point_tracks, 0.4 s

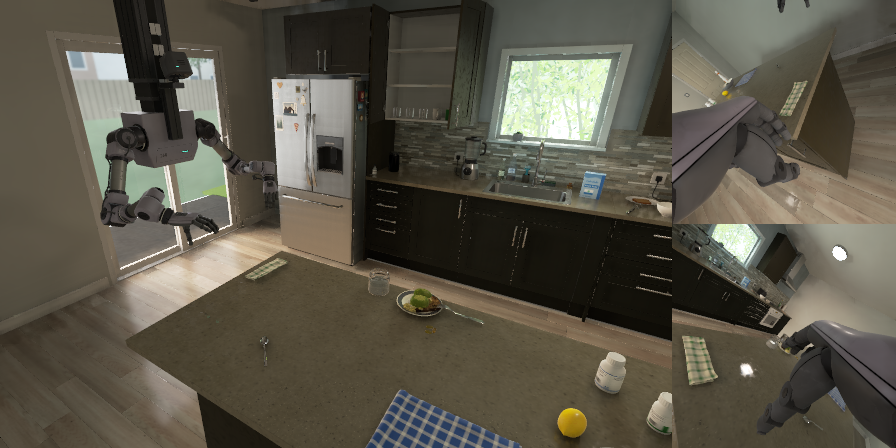R -526 47 1437, 45 80 39, 88 -47 -5, 96, tips 15 -12 123, 26 106 124, 5 106 125, -16 106 122, -40 102 103. L -376 -100 2013, 2 96 29, -22 -28 93, 35, tips 15 -21 125, 23 -72 125, 5 -72 125, -11 -40 66, -27 -38 60. Base. Camera 852, 0 -93 -37
0: (183.9, 210.1, 1.391)
1: (189.9, 241.7, 1.440)
2: (215.1, 228.0, 1.434)
3: (0.015, -0.012, 0.123)
4: (0.026, 0.106, 0.124)
5: (0.005, 0.106, 0.125)
6: (-0.016, 0.106, 0.122)
7: (-0.040, 0.102, 0.103)
10: (265.7, 183.7, 1.978)
11: (267.1, 203.9, 2.039)
12: (267.6, 206.3, 1.987)
13: (0.015, -0.021, 0.125)
14: (0.023, -0.072, 0.125)
15: (0.005, -0.072, 0.125)
16: (-0.011, -0.040, 0.066)
17: (-0.027, -0.038, 0.060)
base: (0.000, 0.000, 0.000)

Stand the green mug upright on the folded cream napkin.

0: (185.3, 199.2, 1.370)
1: (199.9, 230.4, 1.417)
2: (220.2, 210.7, 1.398)
6: (-0.017, 0.106, 0.122)
10: (265.7, 183.7, 1.978)
11: (267.1, 203.9, 2.039)
12: (267.6, 206.2, 1.987)
14: (0.023, -0.071, 0.125)
16: (-0.011, -0.040, 0.067)
17: (-0.027, -0.037, 0.059)
